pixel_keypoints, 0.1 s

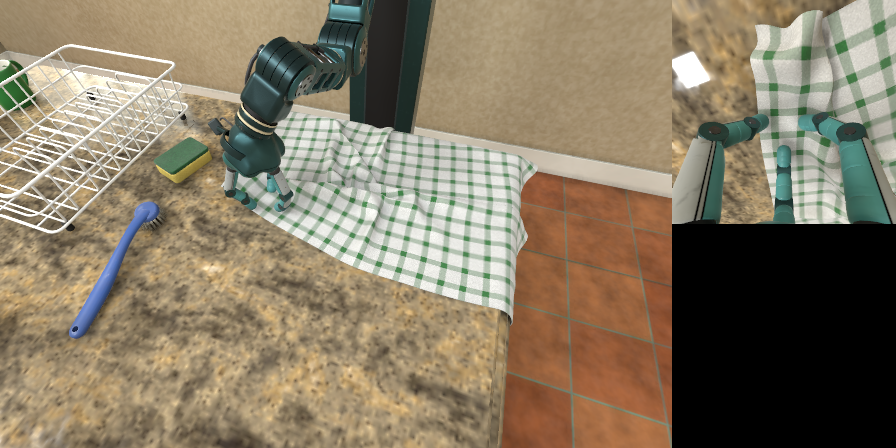R -128 -49 655, 3 61 79, 93 -31 20, 41, tips 0 -29 153, 25 14 152, -25 14 152. Camera 498, -4 -61 -79

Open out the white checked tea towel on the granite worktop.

R417387505414469503448454505t500500500i501500501m500500500
